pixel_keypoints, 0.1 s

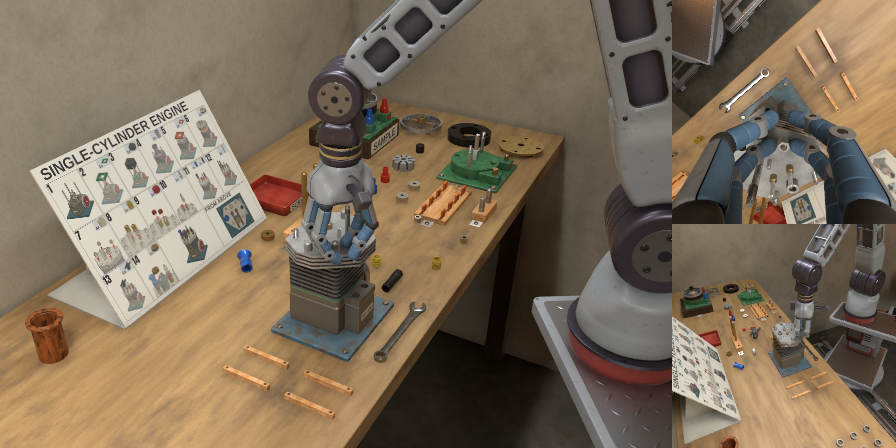R 6 36 1050, -1 85 52, -91 21 -35, 9, tips 19 -13 147, 18 12 147, -18 14 146, -18 -17 146. Base. Camera 761, 0 -86 -52

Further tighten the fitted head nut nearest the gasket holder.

R498429501504535494491535504t500532479i500457468m500457468r500545470
